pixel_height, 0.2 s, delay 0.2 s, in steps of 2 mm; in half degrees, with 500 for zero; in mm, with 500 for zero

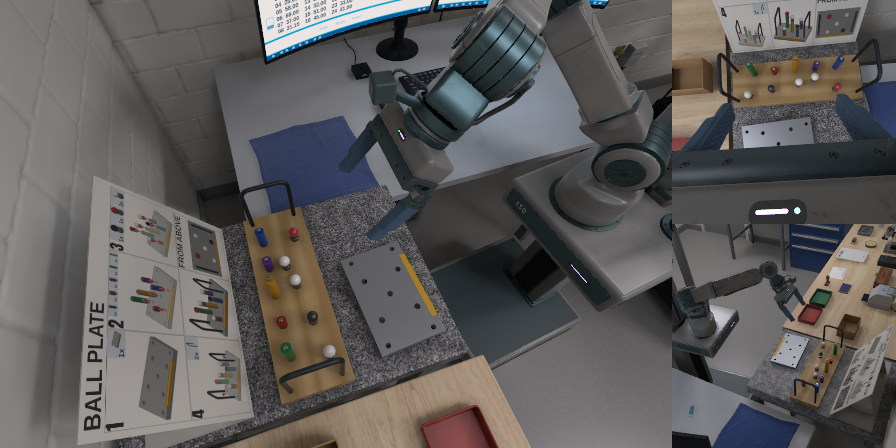R 30 398 294, -56 81 -18, -30 0 95, 110. Camera 1643, -1 85 53, 100 2 0

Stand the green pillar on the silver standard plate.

R346225604499492500454
